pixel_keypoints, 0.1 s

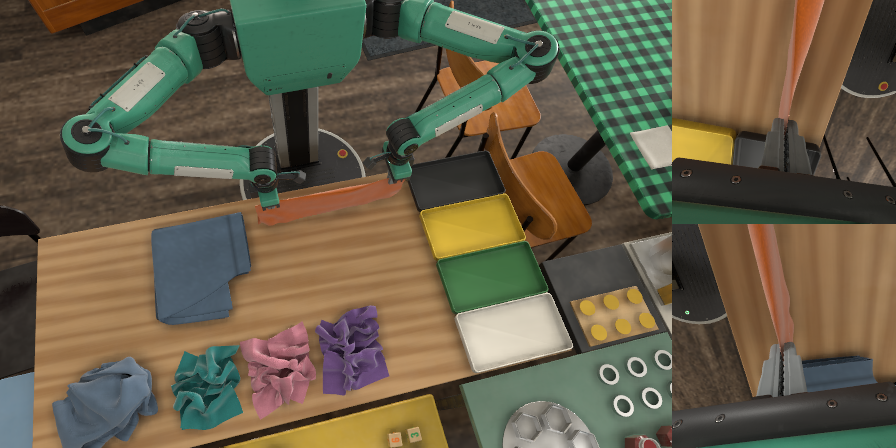R -186 -58 1294, -3 41 91, 25 89 -39, 2. L 163 -133 1341, -4 42 91, -26 -88 40, 2. Base. Camera 1293, 3 -41 -91

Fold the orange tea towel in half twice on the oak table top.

R428432495432457497434471495 L561394496552421497555434495 B500500500
